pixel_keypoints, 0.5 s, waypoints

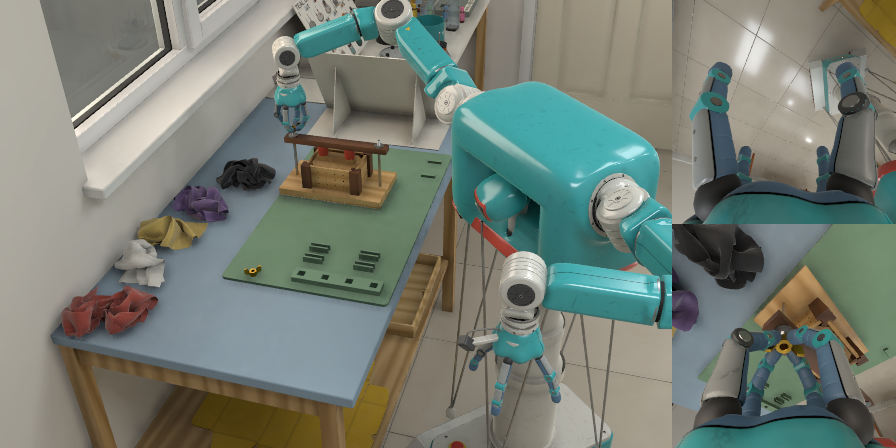R -116 -264 2220, 6 82 57, 94 14 -30, 13, tips 0 -14 121, 14 0 122, 0 13 121, -13 0 121. L 297 261 1367, 6 82 57, -84 -27 47, 126, tips 0 73 123, 73 0 123, 0 -73 123, -73 0 123. Base. Camera 1224, -6 -82 -57

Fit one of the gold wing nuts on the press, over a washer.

R453294501453354500460355502t500507496i495500498m500491495r509500495 L680651500636708500717755500 B500500500
